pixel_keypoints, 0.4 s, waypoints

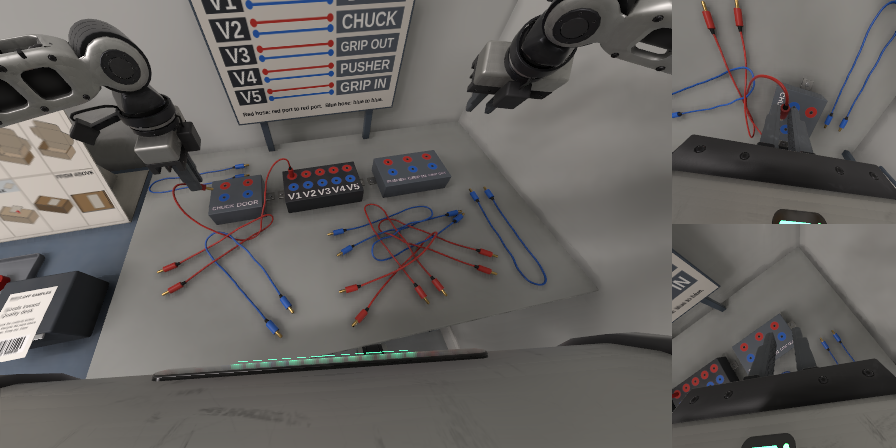R 274 -225 422, 12 -3 99, 98 17 -11, 24. L -280 -85 443, -5 55 83, -27 -81 52, 12. Base. Head -3 57. Camera 461, 0 -54 -84

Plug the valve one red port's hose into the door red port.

R690255501 L348348493370419490365431503 B500500500 E500499
